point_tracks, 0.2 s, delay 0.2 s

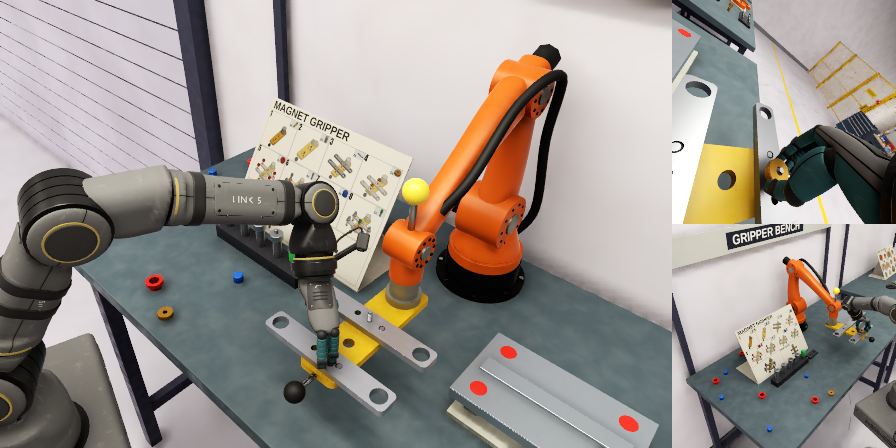R -14 186 783, -1 81 59, 10 59 -80, 21, tips 13 22 104, 17 56 106, 3 55 105. Base. Camera 782, 1 -80 -60
0: (325.6, 289.6, 0.712)
1: (324.3, 338.9, 0.799)
2: (326.8, 360.4, 0.767)
3: (0.013, 0.022, 0.104)
4: (0.017, 0.056, 0.106)
5: (0.003, 0.055, 0.105)
base: (0.000, 0.000, 0.000)

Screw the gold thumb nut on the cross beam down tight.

0: (326.0, 289.2, 0.712)
1: (325.8, 338.2, 0.800)
2: (325.9, 360.2, 0.766)
3: (0.013, 0.021, 0.104)
4: (0.017, 0.058, 0.106)
5: (0.003, 0.056, 0.105)
